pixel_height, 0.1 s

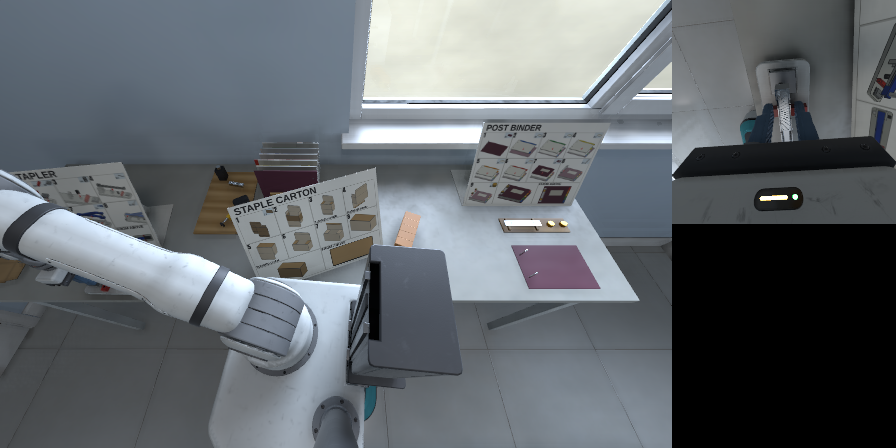R -733 728 270, 0 100 0, 1 0 100, 26. Base. Head -85 58. Camera 793, 0 85 53, 100 0 0

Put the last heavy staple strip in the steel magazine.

R091275069 B500500500
